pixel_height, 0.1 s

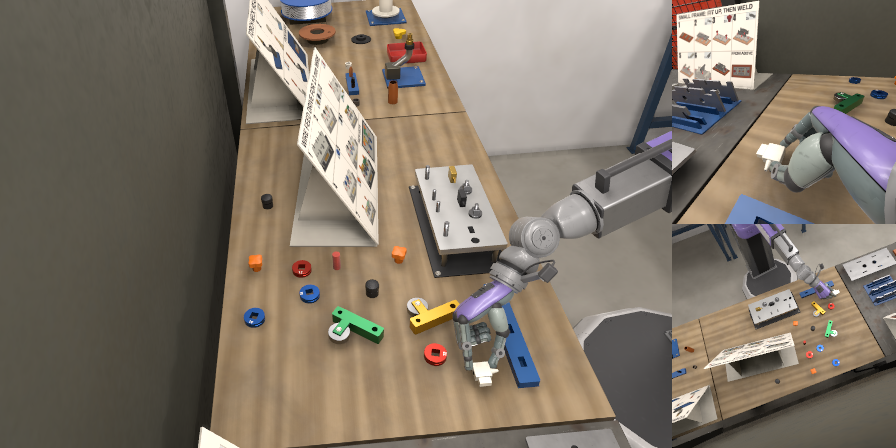R 208 801 539, 5 75 -66, -100 0 -8, 6, tips 16 30 122, 15 70 123, 7 33 79, -8 29 71, -17 31 63. Base. Camera 834, -3 67 75, 100 5 0

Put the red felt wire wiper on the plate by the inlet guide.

R483351060500500500494t500505498i501496499m500500500r500500499l500500501 B500500500
